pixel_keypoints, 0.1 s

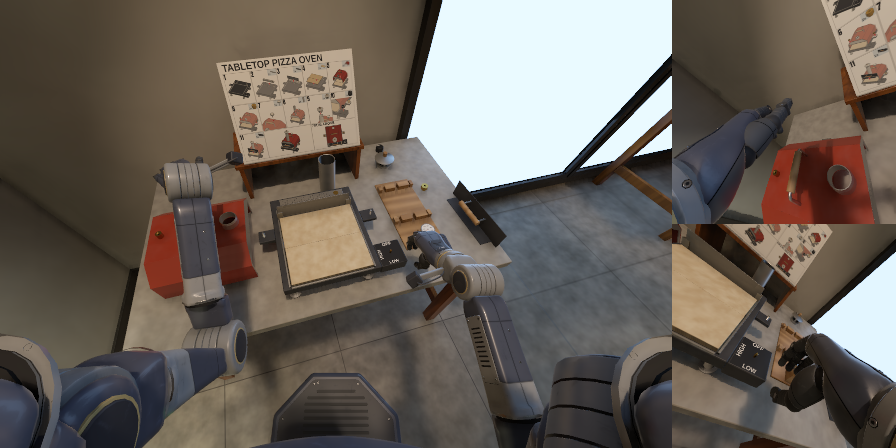R 218 86 709, -4 39 92, -17 -91 37, 34, tips 15 22 124, 21 71 125, 4 71 125, -13 72 122, -27 74 109. L -355 -84 651, -20 38 90, 65 74 -17, 0, tips 64 -96 80, 24 -81 105, 5 -84 111, -13 -78 106, -31 -69 91. Base. Head 0 53. Camera 762, 0 -59 -80

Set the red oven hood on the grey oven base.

R602521509588560503581528509t500500500i500500500m500500500r500500500l500500500 L344413527361459521356451518t500500499i500500500m500500500r500500500l499500500 B500500500 E500500
